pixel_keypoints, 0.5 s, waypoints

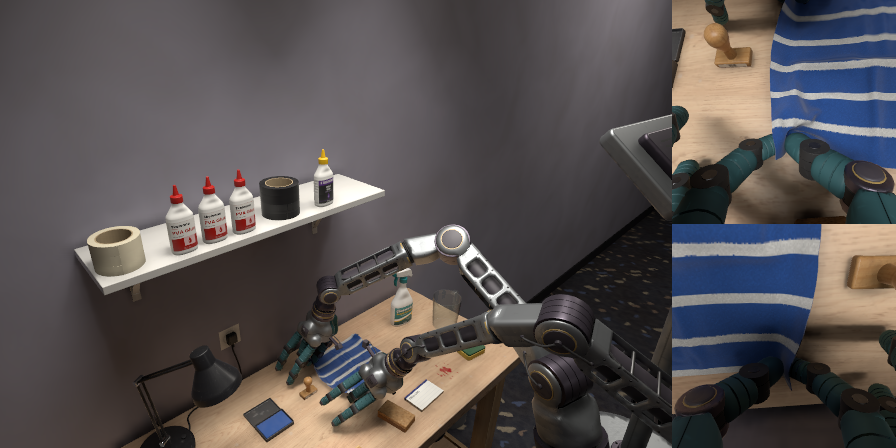R -94 516 1717, -20 83 51, -75 21 -63, 0, tips 0 -15 233, 37 124 232, 0 12 236, -37 124 233. L 74 588 1541, -48 63 62, 71 -14 69, 0, tips 0 16 233, 37 -125 232, 0 -11 236, -37 -124 232. Camera 2103, -1 -91 -42

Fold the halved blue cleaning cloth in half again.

R488648501485680501481682501t500510496i500500499m500485494 L545710501t500491497i500500500m500516493r500499500
